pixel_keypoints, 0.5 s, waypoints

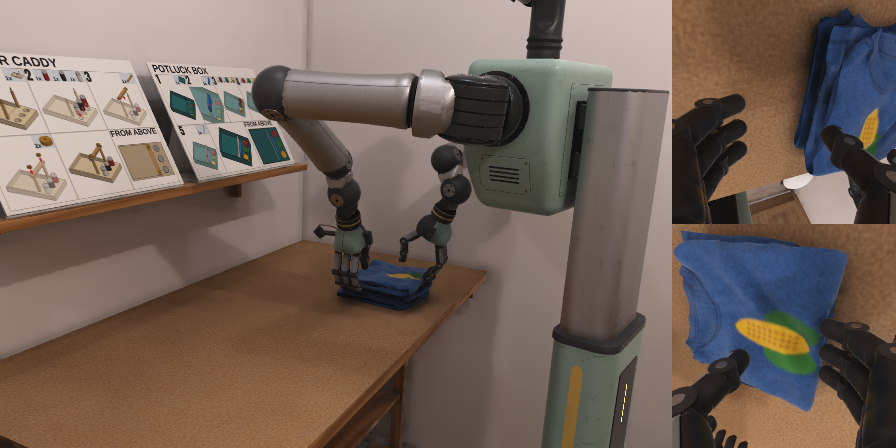R 213 106 1623, -36 83 43, 85 48 -21, 59, tips 0 -39 145, 23 37 147, 0 38 147, -23 38 147. L 53 124 1526, 15 84 53, 45 -53 72, 64, tips 0 42 145, 23 -40 147, 0 -40 147, -23 -40 147. Base. Camera 1363, 4 -97 -22

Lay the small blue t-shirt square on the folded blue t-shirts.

R577484520549537508580551517t500499500i500501500m500501500r500501500 L514513500528557502512589498t500500500i500500500m500500500r500500500 B500500500
